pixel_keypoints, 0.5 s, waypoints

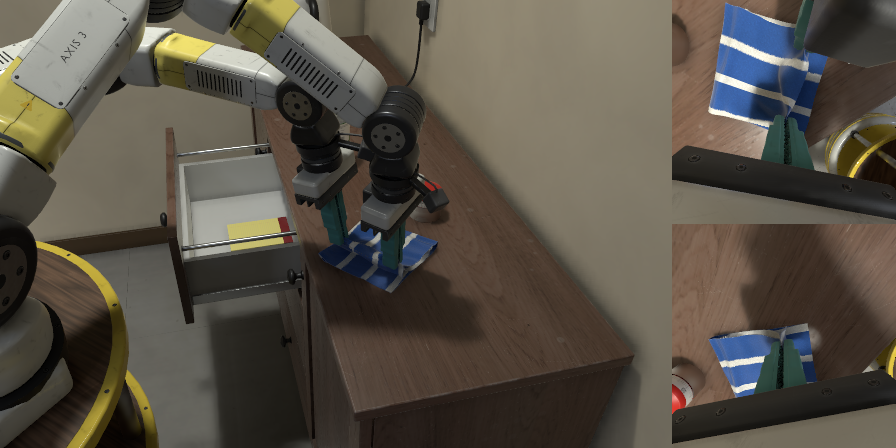R 92 54 957, 6 72 69, -57 59 -57, 4. L 4 18 1006, 17 79 60, -55 58 -61, 4. Camera 884, 0 -80 -60

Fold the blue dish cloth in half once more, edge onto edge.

R554477503558551504548567501 L487437503494531501504516504
